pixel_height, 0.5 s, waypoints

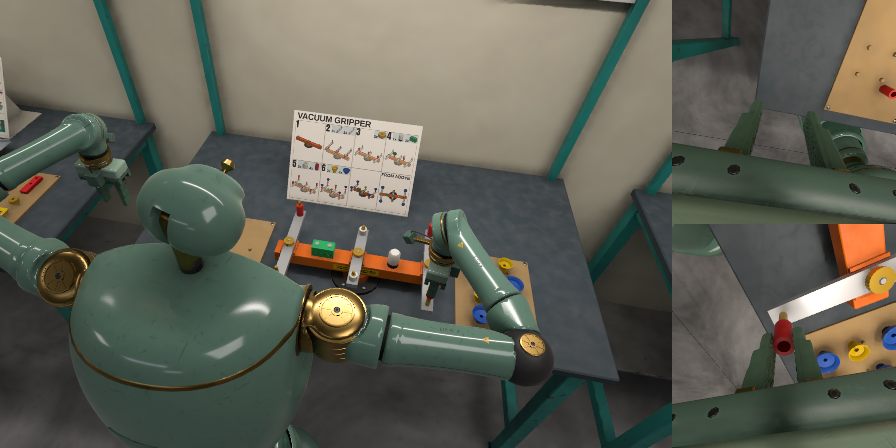R 262 854 609, 2 100 0, 35 0 94, 20. L -555 777 822, 0 100 0, 98 0 -19, 45. Base. Camera 1019, 2 72 69, 100 -3 0

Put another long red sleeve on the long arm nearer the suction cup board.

R432287161500500500491 L115197243499500499500 B500500500
